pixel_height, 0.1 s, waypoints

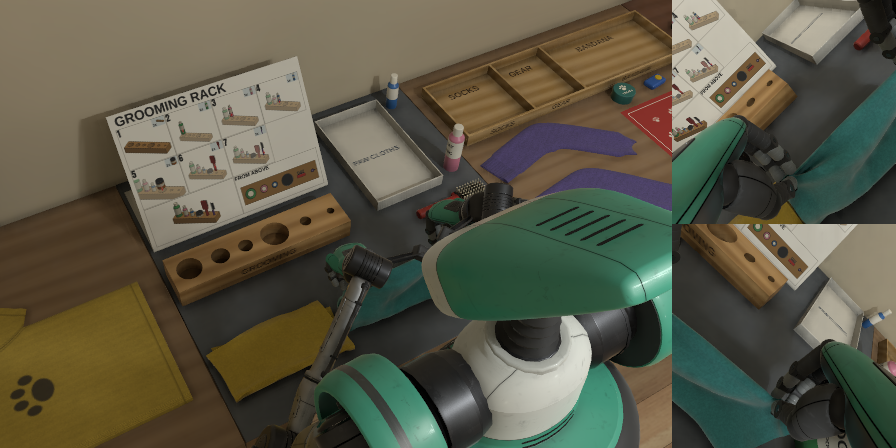R 241 1168 907, 5 100 -5, -60 7 80, 0, tips 15 42 123, 21 56 126, 2 52 124, -13 48 122, -28 49 109. L 75 1167 810, 6 100 -2, 28 -3 -96, 2, tips 16 -42 122, 21 -58 125, 4 -58 125, -13 -54 122, -27 -56 109. Base. Camera 1272, 2 77 63, 100 -3 0

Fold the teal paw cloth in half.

R432242085498500498500t506538476i499474487m502489494r500500500l500500500 L350281085504501503498t500490496i500507498m500504498r500499500l500500500 B500501500
